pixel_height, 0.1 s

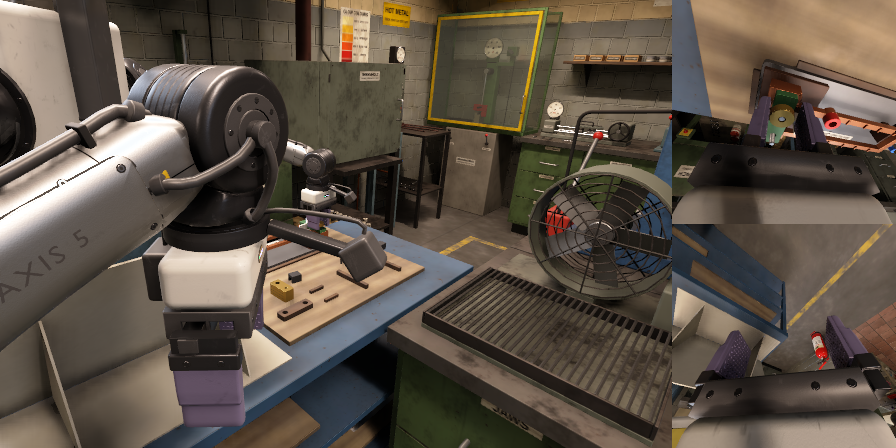R -77 211 255, 0 100 0, 5 0 -100, 94. L -39 426 1090, 0 100 0, -63 0 -77, 33. Base. Camera 510, 1 37 93, 100 -3 0

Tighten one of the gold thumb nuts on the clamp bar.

R229353299 L318221083500500500467 B500500500
